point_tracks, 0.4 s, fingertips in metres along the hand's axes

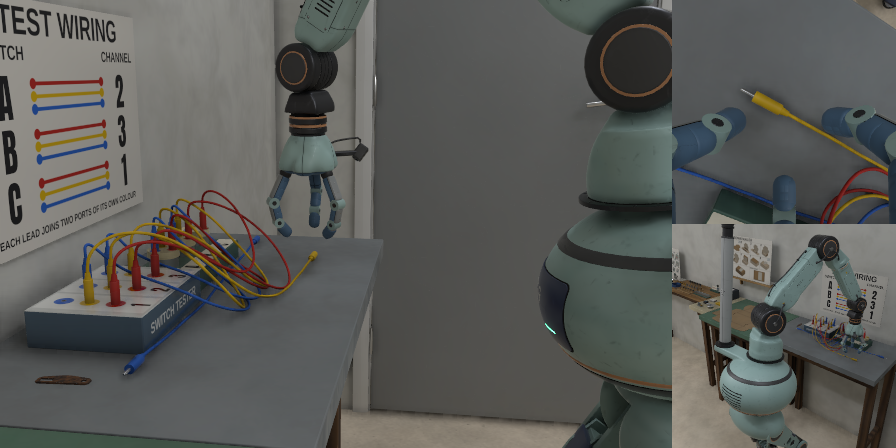R -43 3 1121, 0 97 26, -17 26 -95, 60, tips 0 -38 147, 33 19 147, -33 19 147. Base. Camera 308, 0 -98 -22
0: (307.4, 151.2, 1.090)
1: (313.3, 218.5, 1.158)
2: (303.4, 231.1, 1.083)
3 thumb: (0.000, -0.038, 0.147)
4 index: (0.033, 0.019, 0.147)
5 middle: (-0.033, 0.019, 0.147)
base: (0.000, 0.000, 0.000)

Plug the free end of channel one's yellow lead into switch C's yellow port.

0: (307.3, 152.5, 1.090)
1: (312.7, 220.1, 1.156)
2: (303.8, 232.0, 1.085)
3 thumb: (0.000, -0.043, 0.147)
4 index: (0.025, 0.014, 0.149)
5 middle: (-0.025, 0.014, 0.149)
